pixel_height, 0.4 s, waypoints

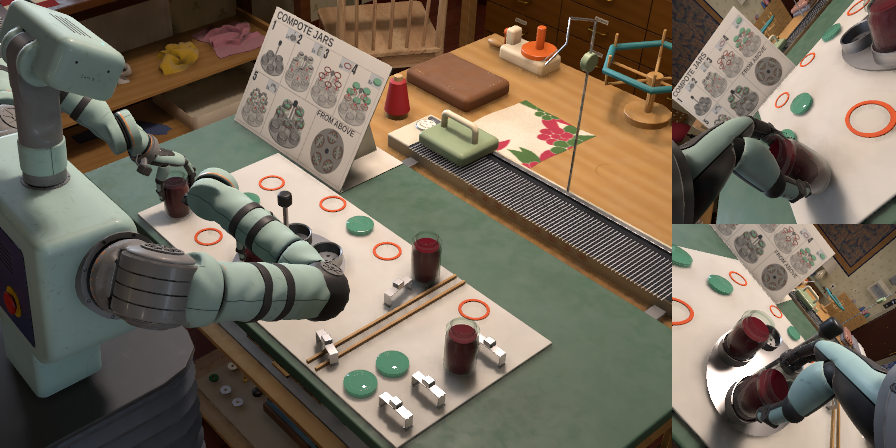R -162 1092 1398, 0 100 1, 72 0 70, 58, tips 13 4 104, 18 74 105, 3 74 105. L -353 1125 1637, 0 100 0, -77 0 -64, 53, tips 13 -6 105, 18 -71 105, 3 -71 105. Base. Camera 1195, -1 60 80, 100 1 0

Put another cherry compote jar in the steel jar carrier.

R284237146499500500517t500492500i500507500m500508500 L176188072500500500483t502468494i499521497m500511498 B501499500
